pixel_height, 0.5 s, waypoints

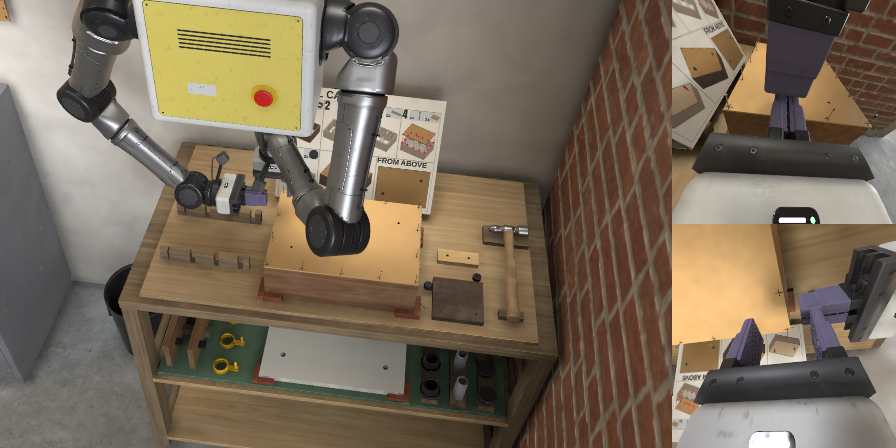R -80 1206 1255, 2 100 0, -99 2 11, 60. L -113 1243 1255, 99 -2 -12, -12 0 -99, 1. Base. Camera 1416, 4 73 69, 100 -5 0

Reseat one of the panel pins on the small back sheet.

R275182224500500503501 L260198166500500502499 B500500500
